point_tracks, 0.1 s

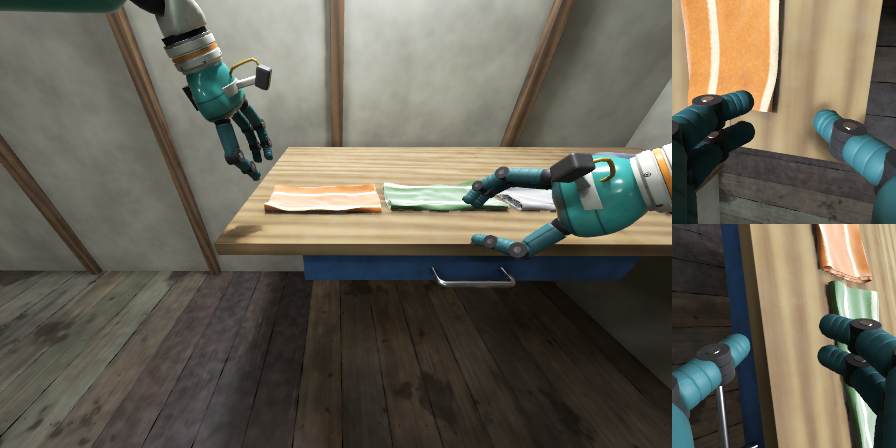R 218 -8 338, -53 21 82, 10 -95 30, 46, tips 0 -32 145, 12 31 147, -12 31 147. L -140 -111 399, 24 66 72, -1 74 -67, 39, tips 0 29 146, 12 -28 147, -12 -28 147. Base. Head 0 32. Camera 1066, 0 -85 -53
0: (598.6, 192.3, 0.239)
1: (481.7, 238.9, 0.328)
2: (477.4, 197.9, 0.348)
3: (0.000, -0.032, 0.145)
4: (0.012, 0.031, 0.147)
5: (-0.012, 0.031, 0.147)
10: (214.6, 87.5, 0.313)
11: (252.3, 170.6, 0.379)
12: (260.4, 152.1, 0.419)
13: (0.000, 0.029, 0.146)
14: (0.012, -0.028, 0.147)
15: (-0.012, -0.028, 0.147)
base: (0.000, 0.000, 0.000)
head: (-0.001, 0.558)

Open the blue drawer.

0: (612.9, 215.6, 0.231)
1: (489.4, 253.5, 0.325)
2: (486.0, 210.2, 0.341)
5: (-0.012, 0.031, 0.146)
10: (214.6, 87.5, 0.313)
11: (252.2, 170.6, 0.379)
12: (260.4, 152.1, 0.419)
head: (-0.001, 0.556)
